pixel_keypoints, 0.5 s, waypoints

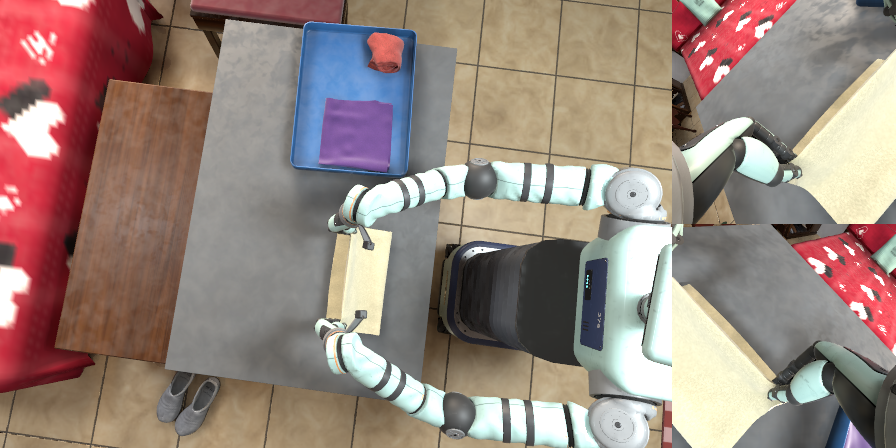R 35 19 1148, 38 24 89, -92 2 39, 0, tips 12 30 106, 16 43 106, 3 41 107. L 6 249 1122, 40 8 91, 90 17 -41, 1, tips 13 -27 105, 19 -41 105, 4 -41 105. Base. Camera 2034, 0 -12 -99

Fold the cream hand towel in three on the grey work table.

R484494545506510541499511540t502519494i500492496m501493496 L471651544494643542489642539t501482494i498509496m500505498 B500500500
